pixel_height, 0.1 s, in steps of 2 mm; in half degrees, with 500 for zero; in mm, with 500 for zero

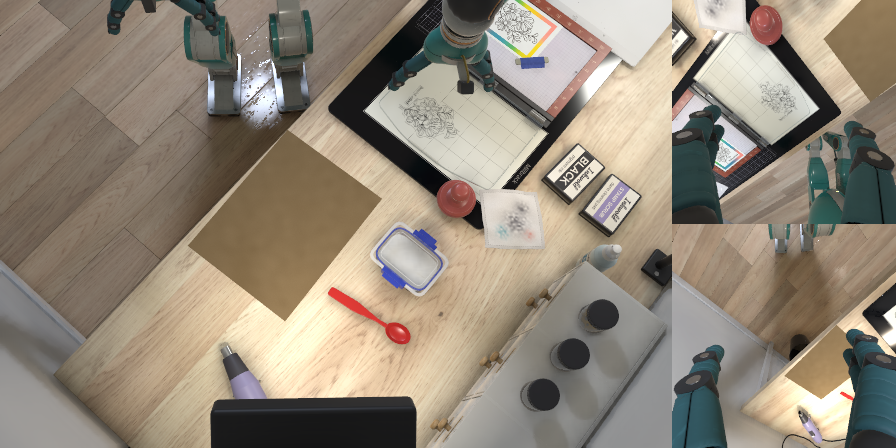R -218 974 596, 0 100 0, 100 0 8, 126, tips 0 -75 146, 12 74 147, -12 74 147. L 207 1034 543, 0 100 0, -100 0 -8, 126, tips 0 75 145, 12 -74 147, -12 -74 147. Camera 1995, 4 96 28, 100 -4 0

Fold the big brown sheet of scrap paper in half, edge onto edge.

Rt500501500i500499500m500499500 Lt500499500i500501500m500501500
